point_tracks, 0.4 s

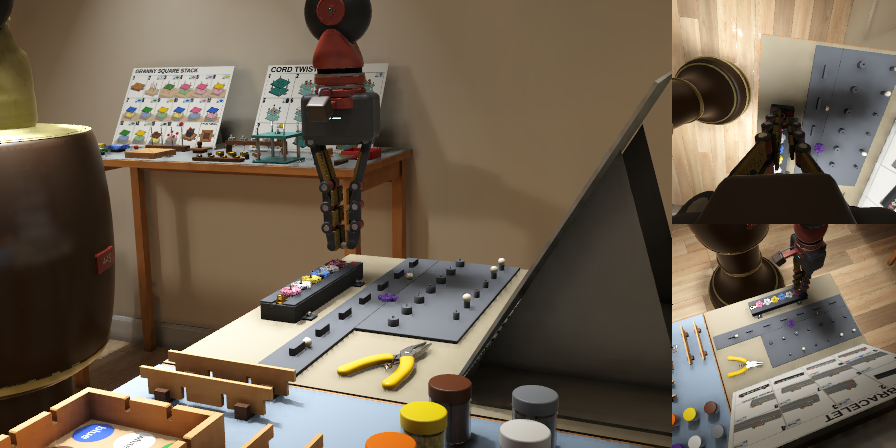R 11 12 1022, 3 98 20, 96 3 -27, 8. Camera 287, -2 -98 -21
0: (340.7, 139.6, 0.998)
1: (332.9, 232.1, 1.026)
2: (353.9, 232.8, 1.018)

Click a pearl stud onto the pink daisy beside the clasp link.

0: (338.0, 144.3, 1.000)
1: (332.8, 236.5, 1.027)
2: (347.7, 237.0, 1.022)
